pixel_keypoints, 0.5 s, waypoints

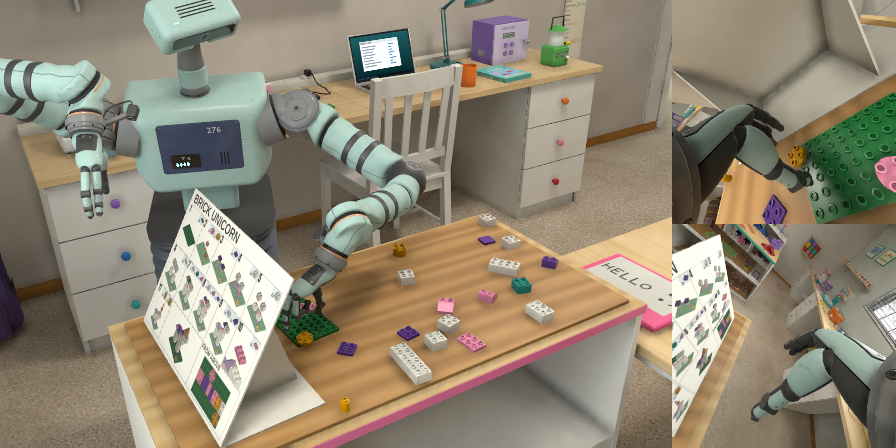R -407 -42 1158, 4 90 42, 14 41 -90, 81, tips 13 -10 103, 18 89 104, 3 89 105. L -63 181 1287, -6 88 47, 72 -29 63, 46, tips 13 1 103, 13 -79 104, 5 -36 62. Base. Camera 797, -4 -89 -45

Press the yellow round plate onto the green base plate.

R252363500t500500500 L466552508472619512460648497t500500501i500499500m500500501
